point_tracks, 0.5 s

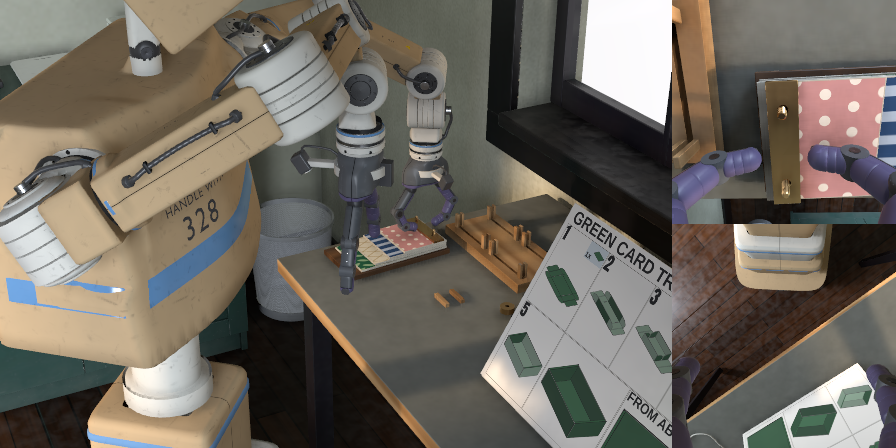R 33 38 1436, 2 89 46, 26 -45 85, 126, tips 0 -74 146, 0 74 147. L 165 8 2090, 2 90 44, -89 22 -41, 32, tips 0 25 130, 0 -24 131. Base. Camera 1015, -2 -89 -46
0: (359.7, 167.7, 1.380)
1: (346.2, 281.0, 1.373)
2: (373.3, 226.8, 1.498)
3: (0.000, -0.074, 0.146)
4: (0.000, 0.074, 0.147)
10: (424.5, 168.3, 2.037)
11: (411.6, 230.5, 2.079)
12: (435.2, 224.5, 2.100)
13: (0.000, 0.025, 0.130)
14: (0.000, -0.024, 0.131)
base: (0.000, 0.000, 0.000)

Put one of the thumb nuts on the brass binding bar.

0: (359.3, 167.6, 1.380)
1: (346.0, 281.0, 1.373)
2: (373.1, 226.7, 1.498)
10: (431.3, 163.7, 2.005)
11: (417.6, 226.8, 2.048)
12: (442.4, 221.2, 2.067)
